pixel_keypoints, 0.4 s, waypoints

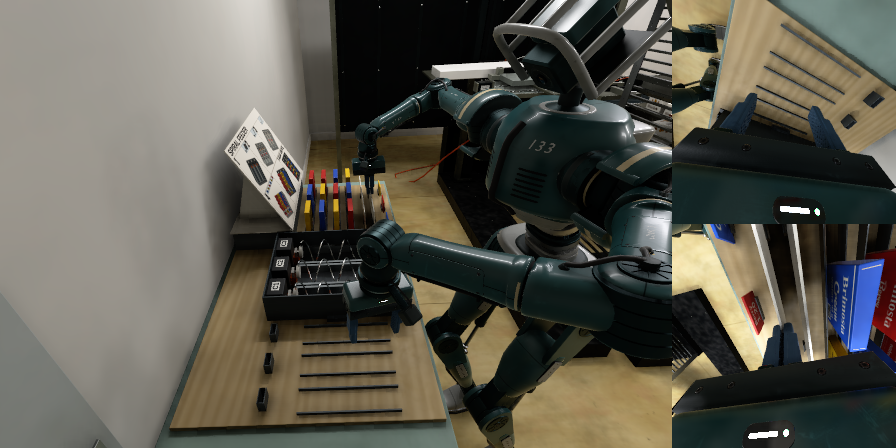R 122 -122 1265, 10 83 54, -99 9 5, 3. L 72 199 657, 1 81 59, -96 16 -21, 72. Base. Camera 678, -5 -84 -55

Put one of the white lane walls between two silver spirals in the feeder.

R531393490535440491532441490 L542590498515664501559650499 B500500500
